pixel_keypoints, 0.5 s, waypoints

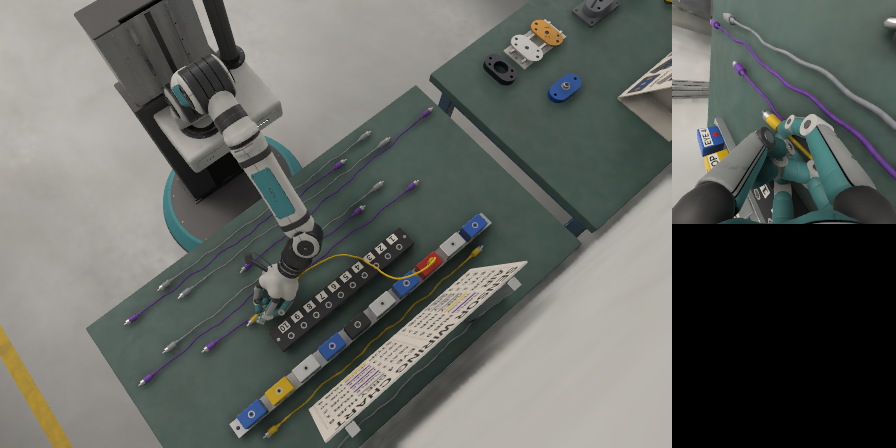R -192 224 1304, -50 74 45, 81 21 55, 19, tips 0 21 112, 4 -4 142, -16 -16 87, -8 6 145, -23 -8 146. Base. Camera 1311, -1 -34 -94

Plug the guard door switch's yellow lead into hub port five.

R446580500419627502430630499t500507488i489509490m503499507r509493493l500500500 B500500500
